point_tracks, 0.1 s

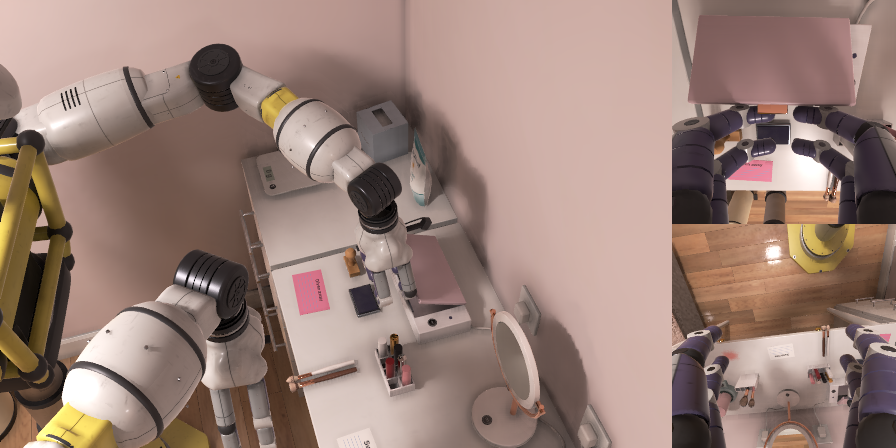R -159 307 1359, 7 65 75, -15 -74 66, 202, tips 29 -117 235, 29 116 235, -29 116 235, -29 -116 235. L 126 143 1799, 14 64 76, 26 72 -65, 25, tips 29 25 211, 29 -26 211, -29 -25 210, -29 25 211. Camera 2301, -7 -65 -75
0: (235.5, 359.0, 1.269)
1: (251.9, 451.1, 1.287)
2: (242.3, 341.6, 1.432)
3: (0.029, -0.117, 0.235)
4: (0.029, 0.116, 0.235)
5: (-0.029, 0.116, 0.235)
6: (-0.029, -0.116, 0.235)
10: (383.2, 252.5, 1.708)
11: (390.8, 290.4, 1.784)
12: (385.0, 275.8, 1.814)
13: (0.029, 0.025, 0.211)
14: (0.029, -0.026, 0.211)
15: (-0.029, -0.025, 0.210)
16: (-0.029, 0.025, 0.211)

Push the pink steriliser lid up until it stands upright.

0: (235.5, 358.9, 1.269)
1: (251.9, 451.0, 1.287)
2: (242.3, 341.5, 1.432)
10: (388.0, 243.1, 1.688)
11: (398.8, 280.5, 1.766)
12: (393.0, 266.2, 1.794)
14: (0.029, -0.026, 0.210)
15: (-0.029, -0.026, 0.210)
16: (-0.029, 0.026, 0.210)
